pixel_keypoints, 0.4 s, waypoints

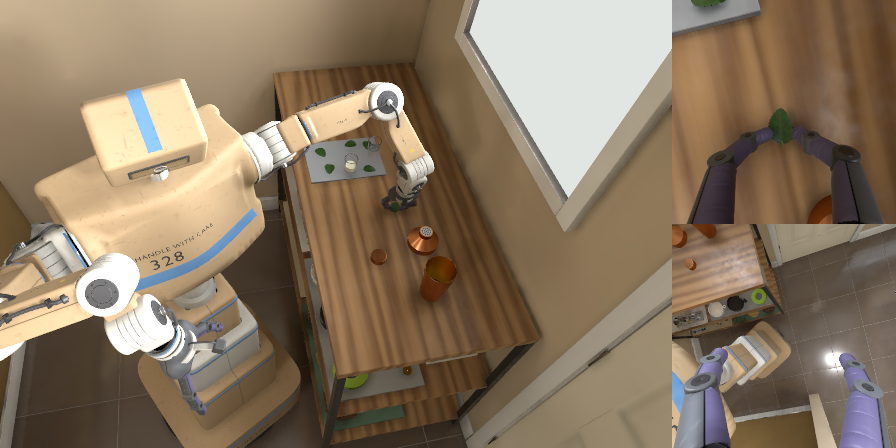R -228 257 922, 22 49 84, -9 87 -48, 126, tips 0 -74 146, 0 74 147. L 196 -55 1648, -6 32 94, 100 3 6, 21, tips 0 17 146, 0 -21 146. Base. Camera 2182, 7 -59 -81

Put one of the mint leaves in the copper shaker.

R341682500381652500364774500 L566452500564473500555473500t500492500i500506500 B500500500
